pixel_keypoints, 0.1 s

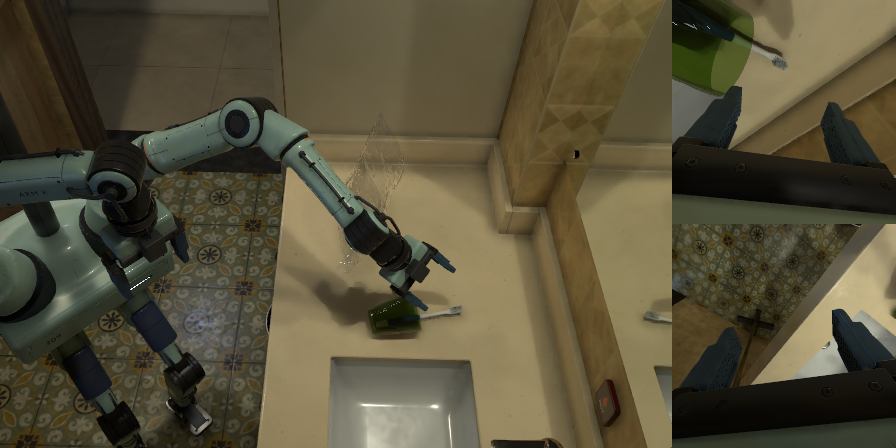R -288 74 1013, -1 64 77, 73 -52 45, 94. L 196 123 1283, 64 49 60, 59 -81 3, 83. Camera 1961, 1 -64 -77

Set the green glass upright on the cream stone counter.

R301496500 L561544496612570489567613509
